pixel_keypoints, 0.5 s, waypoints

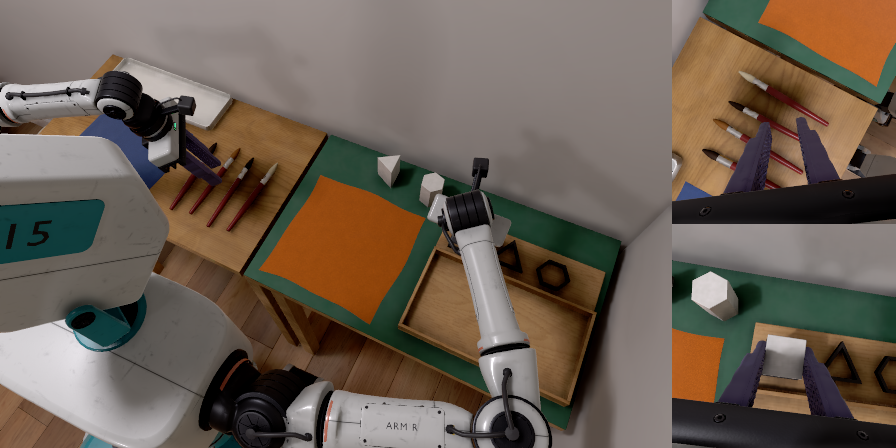R 262 5 980, 27 8 96, 89 37 -28, 43. L -252 -108 1023, 38 38 84, 15 87 -47, 32. Base. Camera 959, -8 -46 -88

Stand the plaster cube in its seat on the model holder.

R625506517617502513644516513 L340374500 B500500500
